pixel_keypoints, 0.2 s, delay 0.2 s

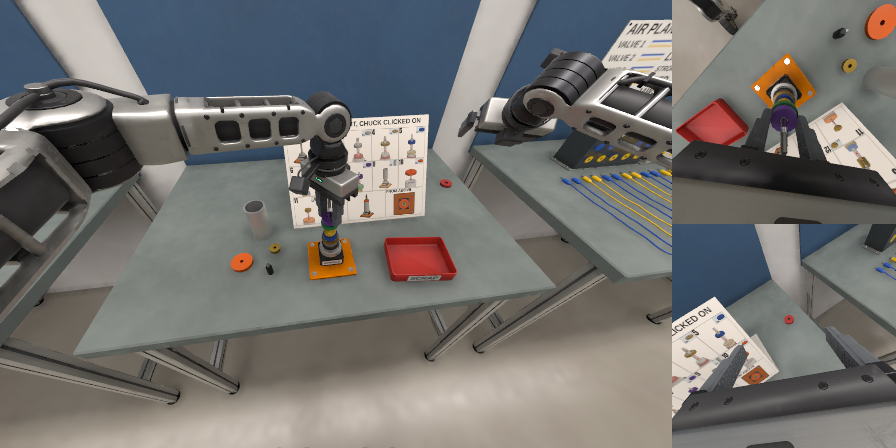R 349 -201 505, 22 -8 97, 96 22 -20, 110. L -14 -19 496, 0 70 72, -71 -50 49, 34. Base. Head 0 46. Camera 509, 0 -70 -72

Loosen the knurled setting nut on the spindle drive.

R683334500 L492415499484486471503485529 B500500500 E500500
